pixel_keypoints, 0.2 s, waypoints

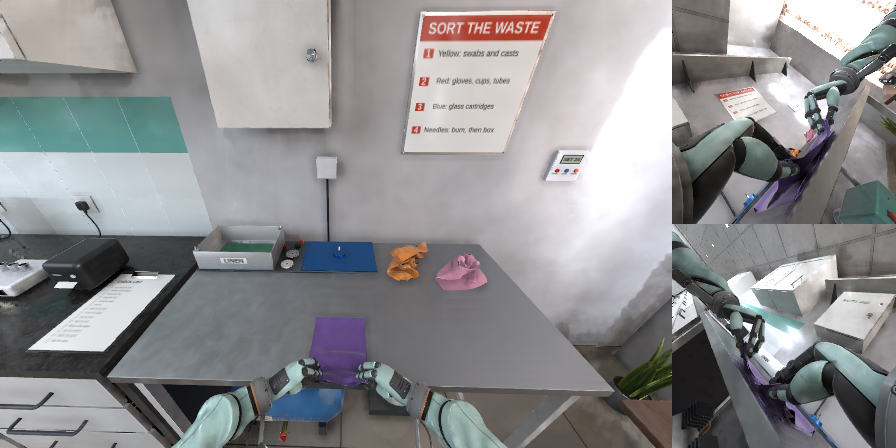R 59 356 527, -62 34 71, -52 -86 -4, 0, tips 13 32 106, 20 41 105, 7 40 107. L -43 353 530, 65 34 68, -53 85 7, 0, tips 12 -31 105, 16 -42 105, 3 -40 106. Base. Head 1 27. Camera 599, 0 -87 -49

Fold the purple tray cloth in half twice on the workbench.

R561717503524716505520704508t502523491i496487494m498492496 L443712505479713509483703512t503478491i501514495m501508496 B500500500 E501500
